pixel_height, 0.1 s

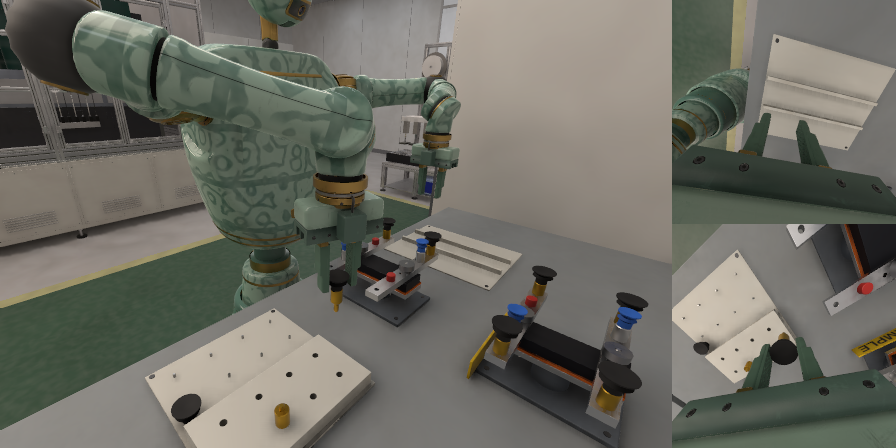R 7 249 397, -1 100 -1, 90 1 44, 33. L 256 243 831, 0 100 1, 73 0 -69, 37. Base. Camera 393, 1 38 92, 100 -2 0

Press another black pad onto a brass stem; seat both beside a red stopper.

R360262153500500499489 L429191151
